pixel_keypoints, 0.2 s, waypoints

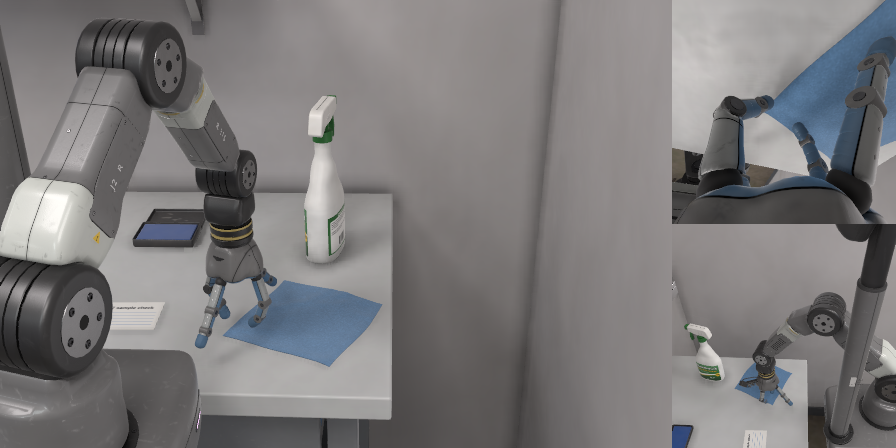R -143 135 1189, 2 90 44, 89 19 -42, 34, tips 0 -24 123, 93 0 111, 0 23 123, -93 0 111. Camera 675, -2 -89 -45

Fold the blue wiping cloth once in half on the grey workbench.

R397539505387638506419652505t500500500i503500498m500500500r497500498
